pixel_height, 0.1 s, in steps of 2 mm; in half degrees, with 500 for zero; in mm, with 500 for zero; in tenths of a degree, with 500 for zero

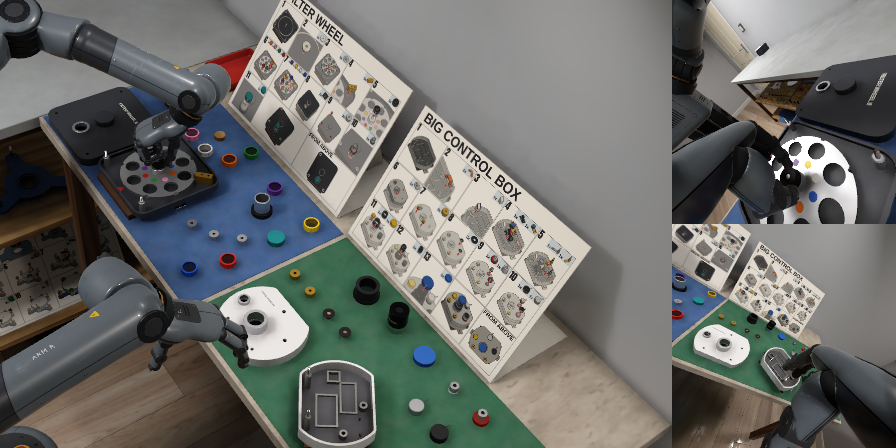R -115 1107 811, 0 100 0, 94 0 35, 96, tips 17 -13 122, 29 106 123, 6 107 125, -18 107 121. L -257 1259 1387, 0 100 0, 98 -1 18, 11, tips 17 -27 123, 25 -63 125, 6 -45 64, -14 -42 57. Base. Camera 2180, 6 71 70, 100 -8 0

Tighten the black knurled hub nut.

R195352537 L156160460500500500502t500502500i500499500m500500500 B500500500
